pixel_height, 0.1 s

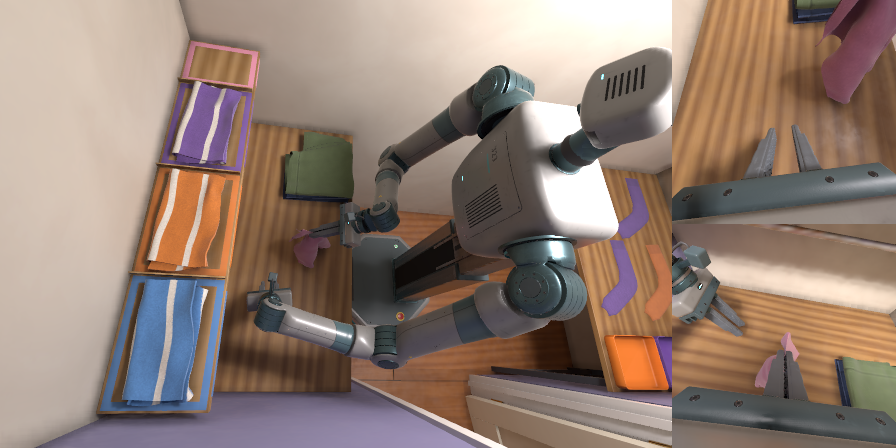R 103 991 333, -70 72 1, 0 0 100, 3. L -33 1118 183, -6 89 45, 99 0 13, 29. Base. Camera 1202, 16 92 35, 98 -17 0

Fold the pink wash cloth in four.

R309233200501498493503 L268284085 B500500500
